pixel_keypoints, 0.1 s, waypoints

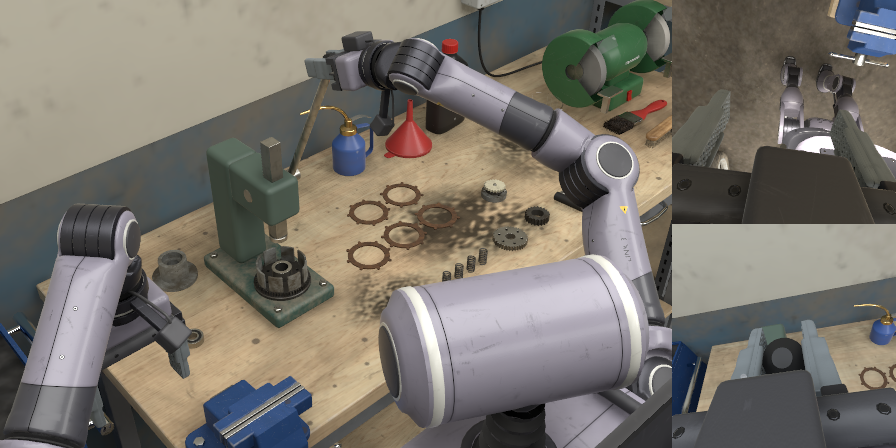R -19 -249 1262, -61 -17 77, 76 -40 51, 32. L -218 179 894, 3 80 60, 76 -41 51, 94. Camera 1049, -3 -80 -60

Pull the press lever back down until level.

R558294490497294493516283487 L282621500
